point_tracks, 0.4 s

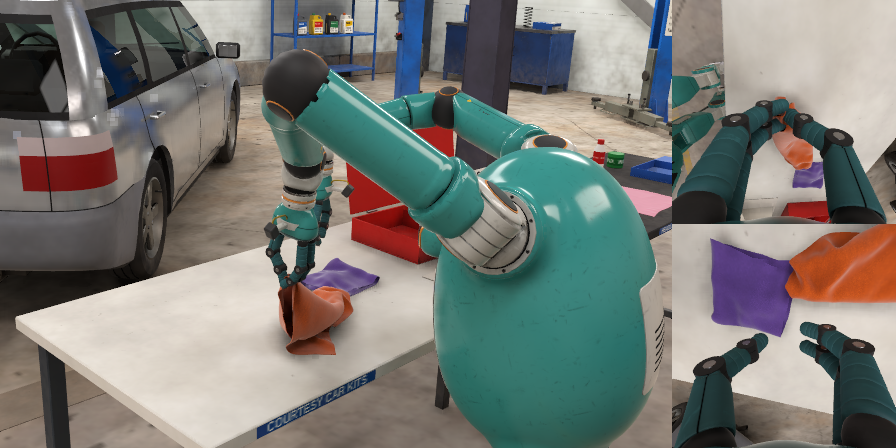R -42 25 1815, -4 95 31, -36 28 -89, 35, tips 0 -27 145, 12 25 147, -12 25 147. L -89 98 1432, -15 91 40, -80 -35 48, 0, tips 0 7 145, 12 -3 147, -12 -4 147. Base. Camera 717, 4 -95 -30
0: (318.5, 183.8, 1.779)
1: (321.4, 230.6, 1.840)
2: (312.4, 237.4, 1.791)
3: (0.000, -0.027, 0.145)
4: (0.012, 0.025, 0.147)
5: (-0.012, 0.025, 0.147)
10: (294.8, 217.0, 1.384)
11: (282.1, 274.8, 1.436)
12: (290.6, 279.0, 1.427)
13: (0.000, 0.007, 0.145)
14: (0.012, -0.003, 0.147)
15: (-0.012, -0.004, 0.147)
base: (0.000, 0.000, 0.000)

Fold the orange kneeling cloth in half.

0: (318.2, 189.9, 1.687)
1: (316.0, 238.5, 1.750)
2: (316.5, 246.8, 1.698)
10: (271.0, 253.3, 1.340)
11: (260.8, 313.3, 1.389)
12: (269.5, 317.4, 1.379)
13: (0.000, -0.021, 0.127)
14: (0.012, 0.021, 0.133)
15: (-0.012, 0.022, 0.133)
